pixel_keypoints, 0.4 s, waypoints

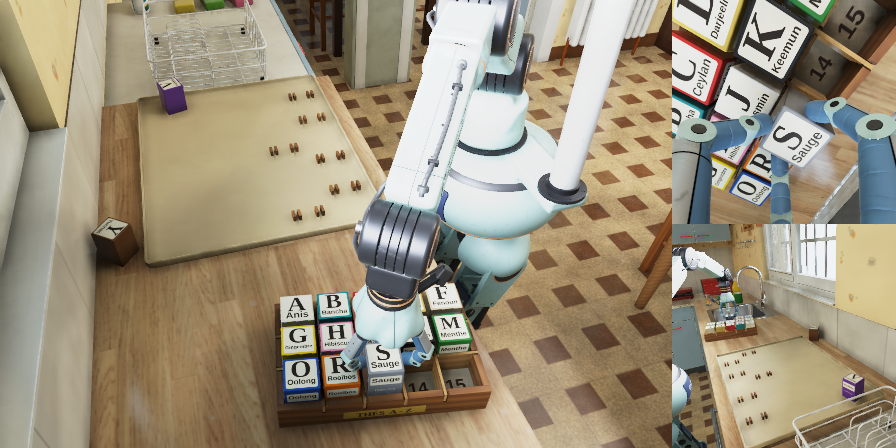R 66 179 781, -1 65 76, 9 76 -65, 40, tips 0 -20 142, 30 12 145, -30 12 145. Base. Camera 764, 0 -73 -68

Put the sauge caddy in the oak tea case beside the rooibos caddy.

R553624502542668496547712509t500508497i460491479m540490479
